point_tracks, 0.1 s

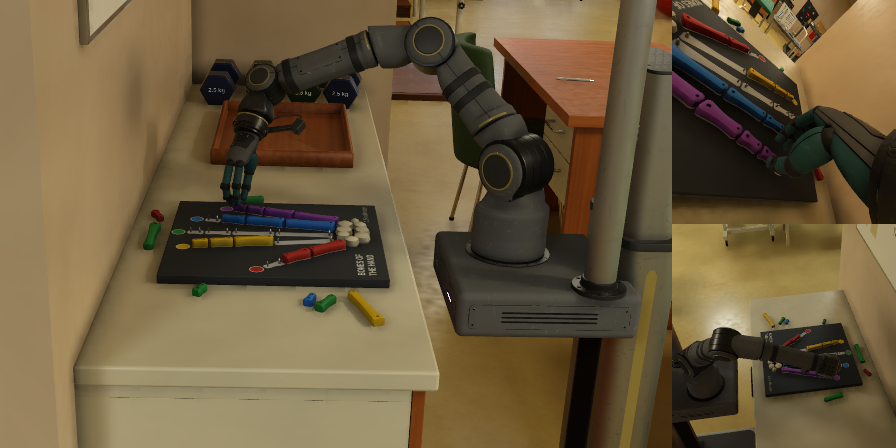R -173 -49 1851, -8 96 27, -38 22 -90, 21, tips 12 21 105, 18 55 106, 4 56 105. Base. Camera 658, 4 -93 -35
0: (242.2, 129.7, 1.819)
1: (243.7, 193.4, 1.869)
2: (233.0, 197.9, 1.832)
3: (0.012, 0.021, 0.105)
4: (0.018, 0.055, 0.106)
5: (0.004, 0.056, 0.105)
base: (0.000, 0.000, 0.000)

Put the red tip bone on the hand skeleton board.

0: (242.8, 126.0, 1.816)
1: (244.5, 189.8, 1.868)
2: (233.2, 194.5, 1.828)
3: (0.013, 0.021, 0.105)
4: (0.018, 0.057, 0.106)
5: (0.004, 0.057, 0.105)
